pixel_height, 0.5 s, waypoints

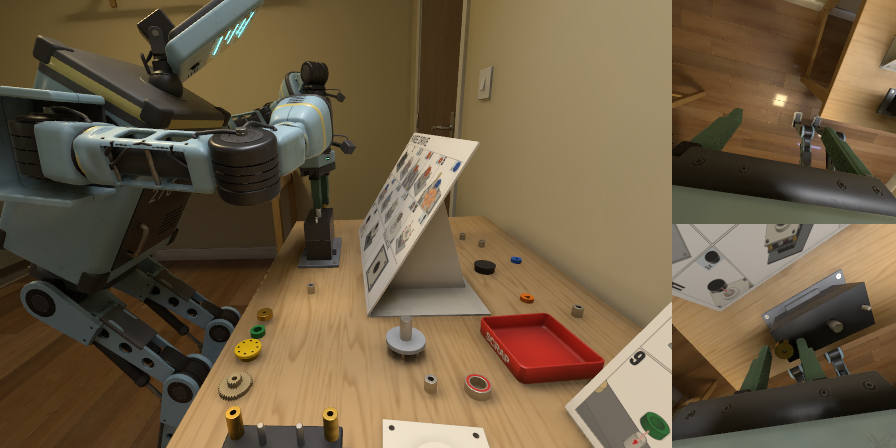R -45 184 757, 1 100 0, -33 0 -94, 36. L -63 49 1125, 0 100 0, -5 0 -100, 110. Base. Camera 297, -1 30 95, 100 5 0

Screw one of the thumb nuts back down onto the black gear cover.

R320201113499429500500 B500500500
